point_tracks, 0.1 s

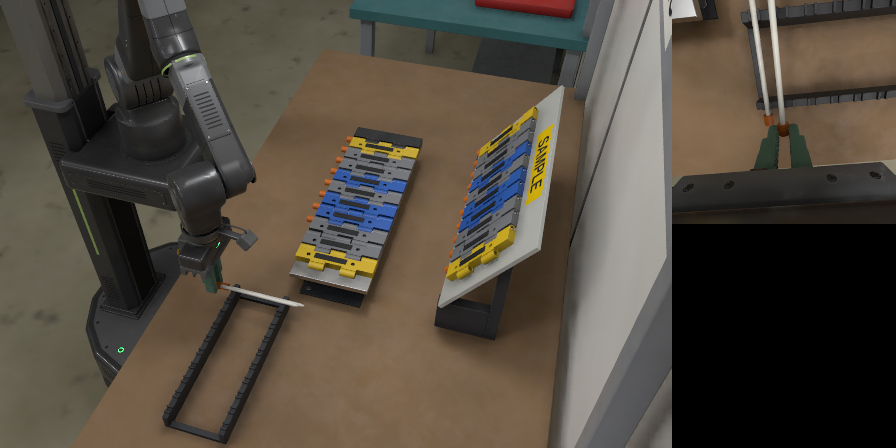R -222 106 1241, 1 71 70, -31 67 -67, 12. Base. Camera 1009, -1 -71 -70
0: (203.1, 234.9, 1.157)
1: (216.6, 274.9, 1.252)
2: (209.1, 287.5, 1.230)
base: (0.000, 0.000, 0.000)

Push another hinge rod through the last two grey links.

0: (203.9, 202.5, 1.172)
1: (215.8, 246.6, 1.263)
2: (211.2, 254.2, 1.250)
